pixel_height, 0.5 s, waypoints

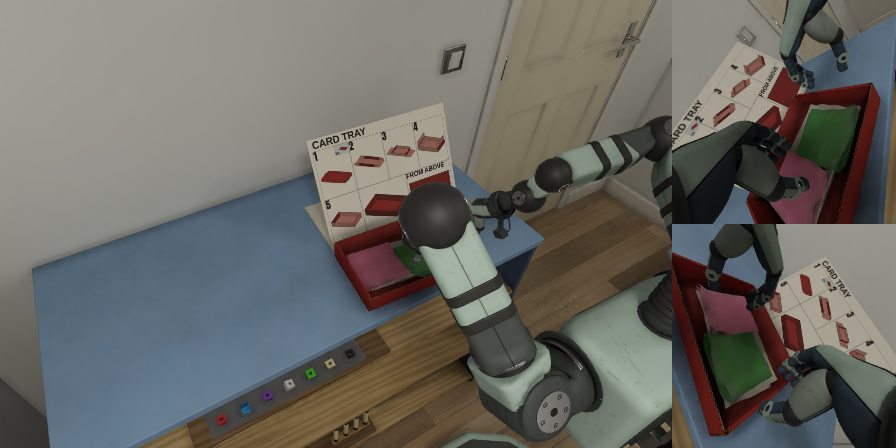R 316 793 768, -5 100 5, -75 -7 66, 40, tips 12 13 104, 18 65 105, 3 66 105, -11 66 102. L 189 792 703, 0 100 7, -3 7 -100, 40, tips 12 -13 105, 18 -66 105, 3 -66 105, -10 -66 102. Base. Camera 911, 0 71 71, 100 0 0

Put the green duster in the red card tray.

R477221138507513506507t500495500i500505500m500505500r500505500 L408250139509486501506t500505500i500496500m500496500r500496500 B500500500
